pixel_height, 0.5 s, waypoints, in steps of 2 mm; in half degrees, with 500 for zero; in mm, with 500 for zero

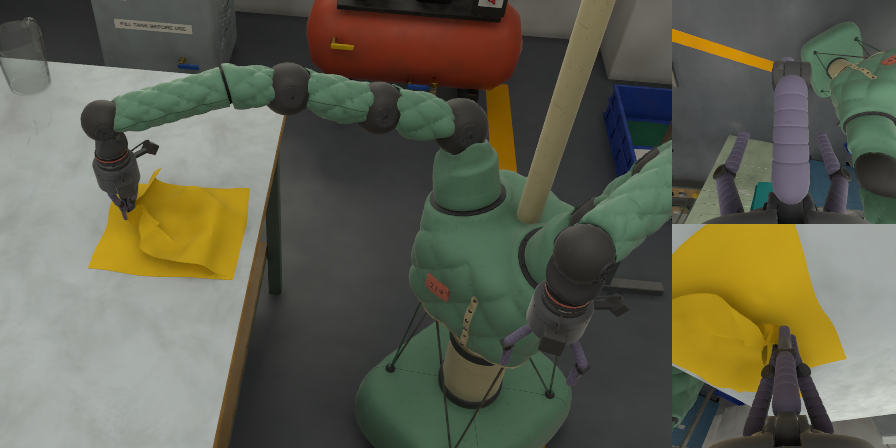R -383 1163 1089, 4 100 0, -100 4 4, 4. L 350 982 640, 0 100 0, -64 0 77, 102. Camera 2027, 3 73 68, 100 -4 0

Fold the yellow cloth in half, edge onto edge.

R115216423500500514502 L539356523
